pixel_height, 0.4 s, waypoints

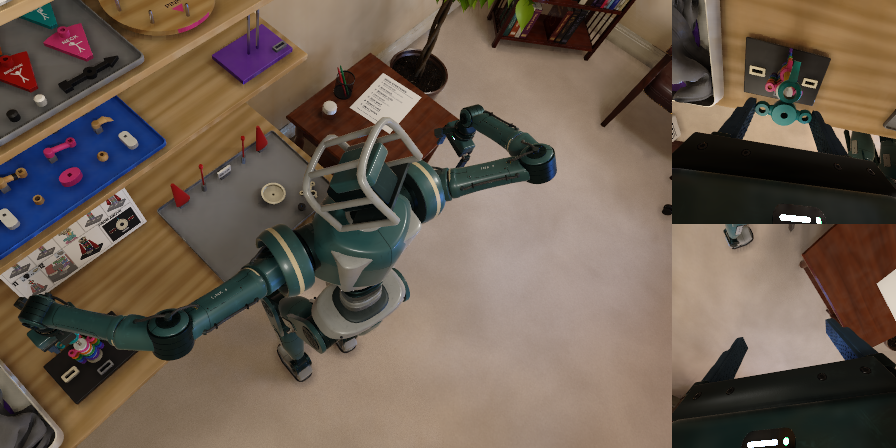R 583 1327 980, 0 100 0, -40 0 92, 110. L -480 1320 316, 0 100 0, 67 0 74, 74. Base. Camera 1553, 13 88 46, 99 -15 0

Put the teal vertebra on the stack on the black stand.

L071337222500500500490 B500500500
